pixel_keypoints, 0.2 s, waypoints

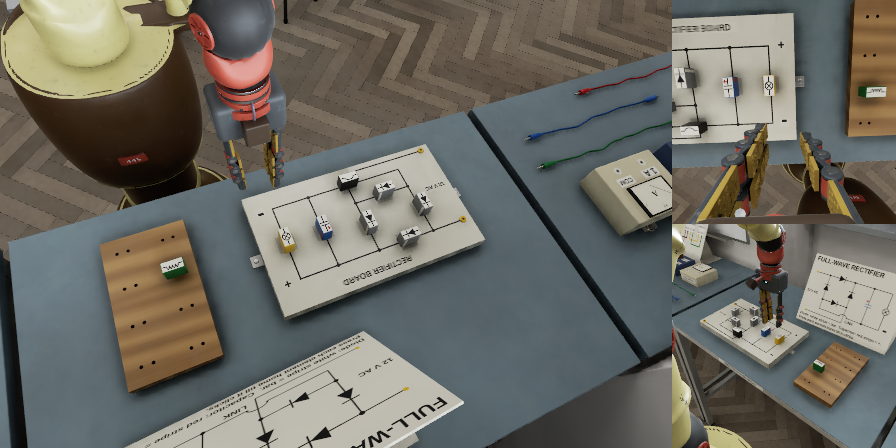R -126 -80 659, -9 46 88, -92 31 -25, 38. Camera 743, 9 -46 -88

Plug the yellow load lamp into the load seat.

R413345498436414498401429498
